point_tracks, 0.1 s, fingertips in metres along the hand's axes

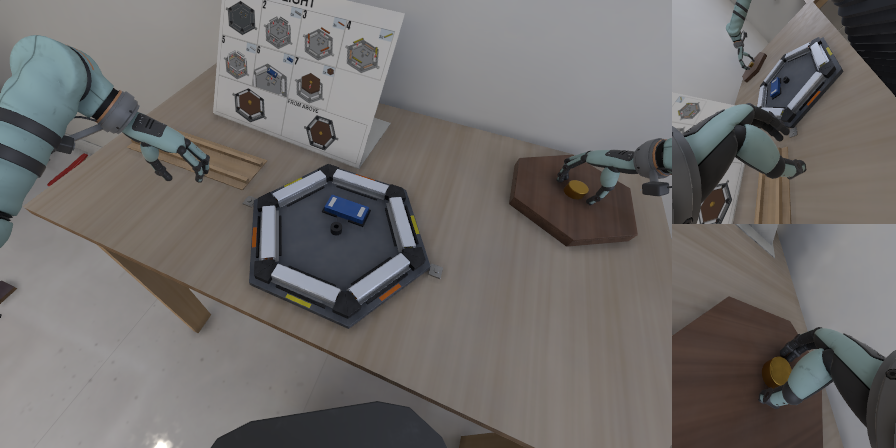R 490 -73 635, -2 58 81, -44 -74 52, 55, tips 13 5 104, 18 73 105, 3 73 105. L -269 -85 549, -2 59 81, -100 2 -3, 41, tips 13 -12 105, 17 -66 105, 3 -67 105. Base. Head -8 46. Camera 498, 2 -59 -81
0: (621.3, 140.0, 0.537)
1: (592.2, 200.0, 0.615)
2: (561.1, 175.0, 0.654)
3 thumb: (0.013, 0.005, 0.104)
4 index: (0.018, 0.073, 0.105)
5 middle: (0.003, 0.073, 0.105)
10: (150.4, 115.4, 0.452)
11: (164.3, 174.6, 0.548)
12: (199.7, 174.2, 0.550)
13 thumb: (0.013, -0.012, 0.105)
14 index: (0.017, -0.066, 0.105)
15 middle: (0.003, -0.067, 0.105)
base: (0.000, 0.000, 0.000)
head: (-0.140, 0.802)

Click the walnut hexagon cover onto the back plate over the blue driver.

0: (621.3, 139.9, 0.537)
1: (592.3, 200.1, 0.615)
2: (561.1, 175.0, 0.654)
4 index: (0.018, 0.074, 0.105)
10: (148.9, 115.3, 0.453)
11: (163.0, 174.5, 0.549)
12: (198.4, 174.3, 0.551)
13 thumb: (0.013, -0.012, 0.104)
